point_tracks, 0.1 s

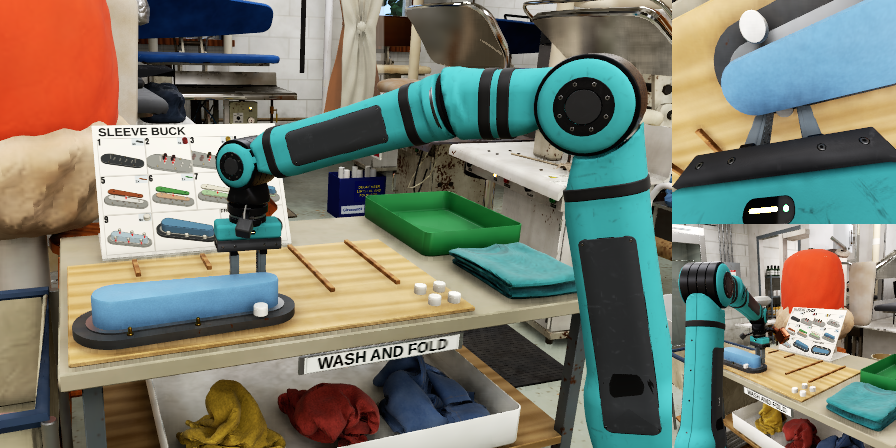R -158 110 1155, -4 96 29, -96 5 -29, 32. Base. Camera 490, 4 -96 -29
0: (246.7, 219.9, 1.121)
1: (261.2, 283.2, 1.163)
2: (232.1, 285.4, 1.148)
base: (0.000, 0.000, 0.000)

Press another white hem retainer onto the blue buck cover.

0: (246.1, 214.0, 1.118)
1: (260.7, 277.6, 1.160)
2: (231.6, 279.8, 1.145)
